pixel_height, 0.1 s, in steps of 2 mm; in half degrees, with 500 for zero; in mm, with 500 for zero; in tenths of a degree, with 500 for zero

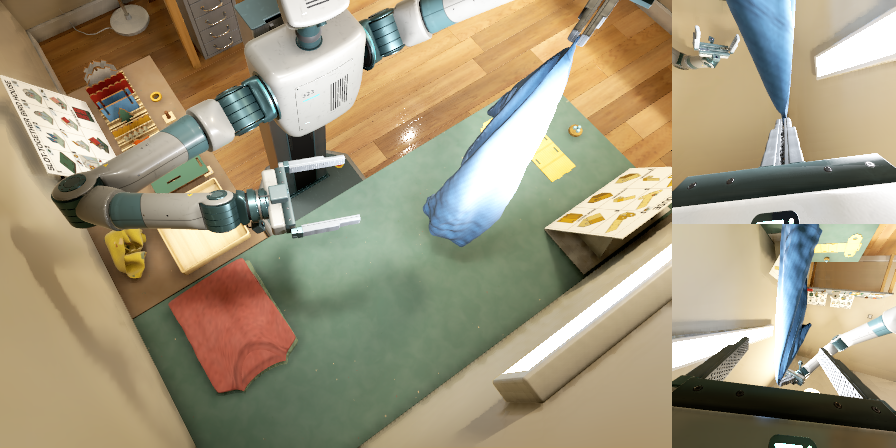R 28 854 401, 97 5 22, -22 0 98, 128. L 375 535 512, -59 10 -80, 81 0 -59, 3. Base. Camera 1452, 1 94 35, 100 -1 0

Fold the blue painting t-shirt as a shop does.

R345188299500500499500 L581033459499493501502 B500500500
